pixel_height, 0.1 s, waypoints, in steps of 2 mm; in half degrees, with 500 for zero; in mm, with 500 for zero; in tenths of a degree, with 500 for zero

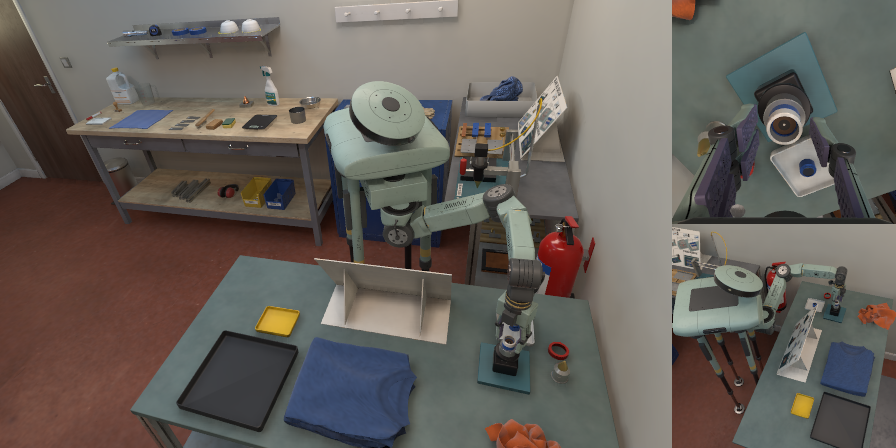R 377 993 753, 0 100 0, -70 0 72, 50. Base. Camera 1977, -6 59 80, 99 11 0

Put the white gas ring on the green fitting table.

R509337492499500500469 B501500500
